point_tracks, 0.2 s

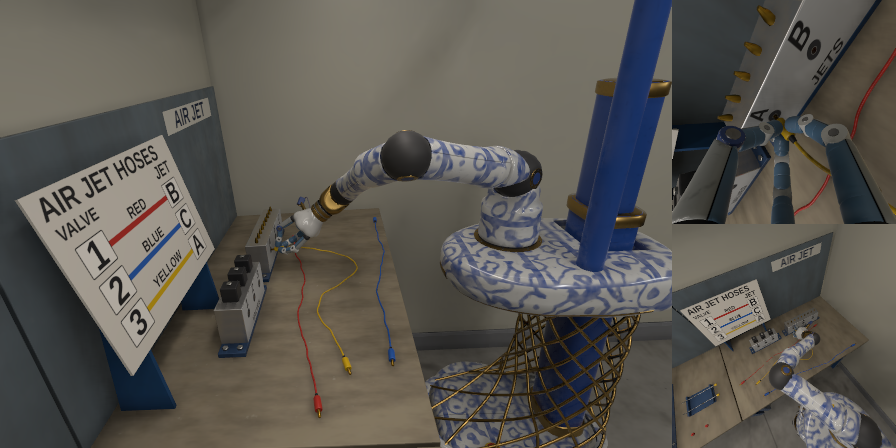R -159 65 1111, -72 62 30, 69 67 28, 7, tips 0 -11 145, 13 3 145, -11 3 145. Base. Camera 572, -6 -91 -41
0: (309.7, 219.7, 1.074)
1: (277.5, 242.2, 1.107)
2: (284.2, 248.2, 1.114)
3: (0.000, -0.011, 0.145)
4: (0.013, 0.003, 0.145)
5: (-0.011, 0.003, 0.145)
base: (0.000, 0.000, 0.000)

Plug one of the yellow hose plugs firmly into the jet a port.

0: (309.6, 219.7, 1.074)
1: (278.3, 242.9, 1.108)
2: (283.3, 247.4, 1.113)
3: (0.000, -0.009, 0.144)
4: (-0.005, 0.000, 0.135)
5: (0.007, -0.001, 0.135)
